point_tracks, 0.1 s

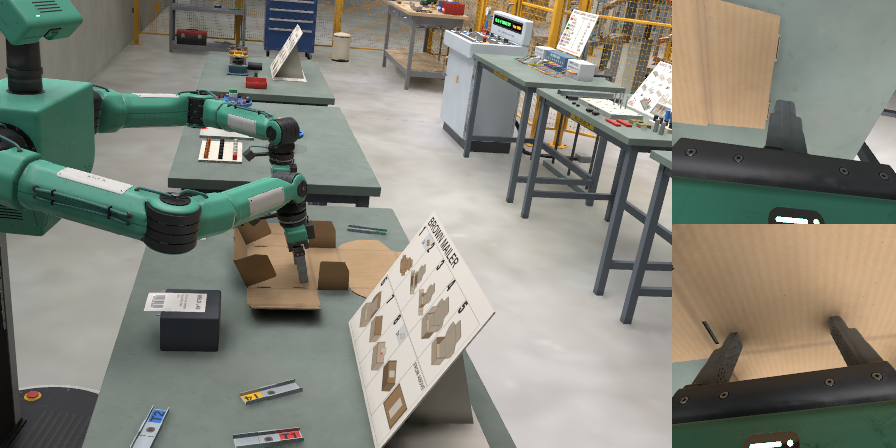R -85 107 1755, 13 91 39, -17 -37 91, 96. L -162 -59 2048, -9 92 39, -12 -40 91, 0. Base. Camera 760, 8 -93 -36
0: (292.3, 221.9, 1.708)
1: (302.9, 278.0, 1.702)
2: (296.8, 257.3, 1.808)
10: (279.7, 161.4, 2.001)
11: (277.0, 200.6, 2.057)
12: (277.3, 203.3, 2.039)
base: (0.000, 0.000, 0.000)

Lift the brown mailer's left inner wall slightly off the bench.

0: (292.1, 226.1, 1.712)
1: (302.4, 282.2, 1.706)
2: (296.4, 261.5, 1.812)
10: (280.2, 161.6, 2.000)
11: (277.3, 200.8, 2.056)
12: (277.7, 203.5, 2.038)
